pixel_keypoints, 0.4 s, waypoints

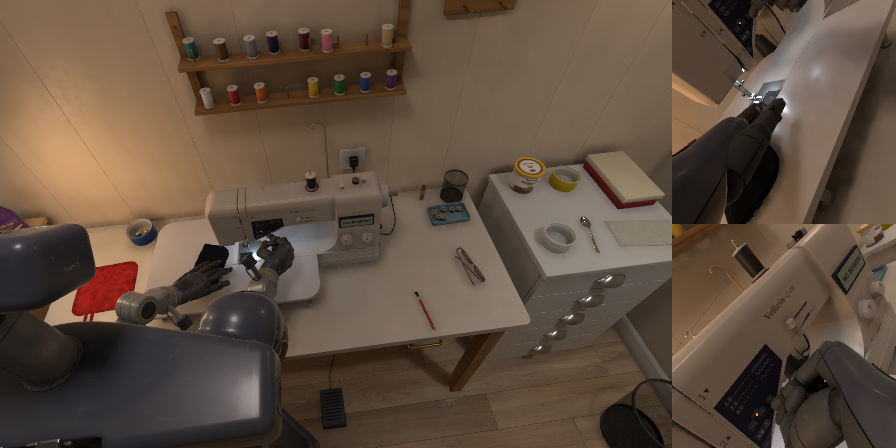R -187 38 1046, -46 -49 74, 88 -39 29, 0, tips 21 44 80, 17 47 124, 6 43 75, -10 40 66, -23 39 60. L -364 212 1065, 8 50 86, -51 77 -39, 21, tips 56 -104 74, 27 -143 97, 2 -137 117, -18 -145 97, -39 -123 85. Base. Camera 1749, -4 -64 -77

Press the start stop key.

R448554500430521500436516500t500500500i500501501m500500501r500500500l500500500 L353588496365623494376601498t500500500i499500500m502486489r499501500l500500500 B500500500
